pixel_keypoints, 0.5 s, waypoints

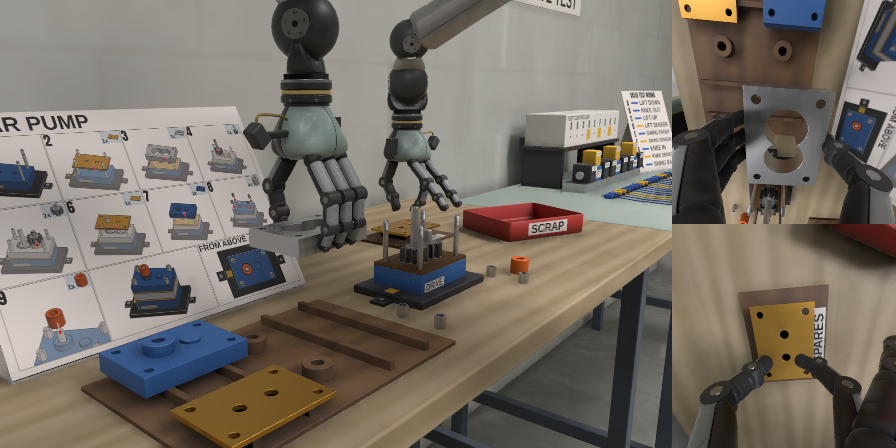R 137 -40 1196, 0 98 21, 74 14 -65, 24, tips 0 -22 145, 23 103 129, 0 20 147, -23 102 129. L -33 5 735, 1 98 21, -75 -14 65, 78, tips 0 49 145, 23 -46 147, 0 -46 147, -23 -46 147. Base. Camera 287, -1 -98 -21

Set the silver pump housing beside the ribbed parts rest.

R569378500t500499500i500500500m500500500r500500500 L464429509442564502490583516t500465494i500520498m500521498r500520498 B500500500
